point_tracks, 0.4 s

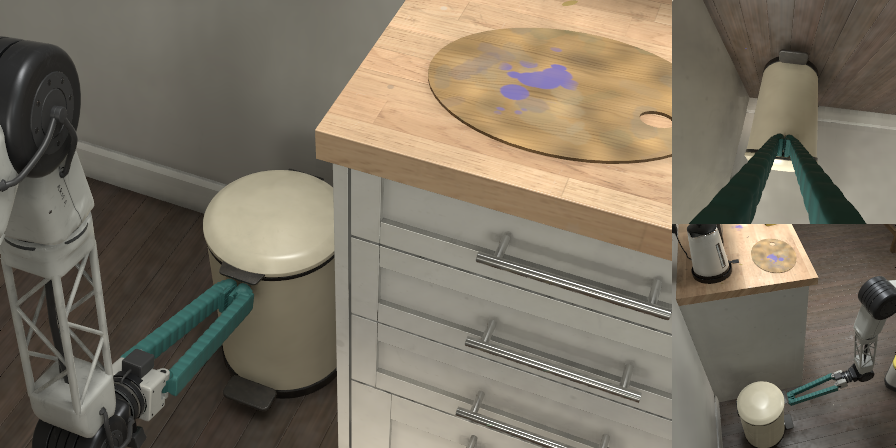R -169 122 1616, 39 -38 84, -91 -28 29, 0. Camera 1564, -1 -70 -72
0: (194.0, 332.1, 1.515)
1: (236.7, 299.5, 1.613)
2: (225.9, 295.7, 1.619)

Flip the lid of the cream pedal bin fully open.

0: (193.8, 330.4, 1.514)
1: (236.7, 297.9, 1.612)
2: (225.5, 294.1, 1.618)
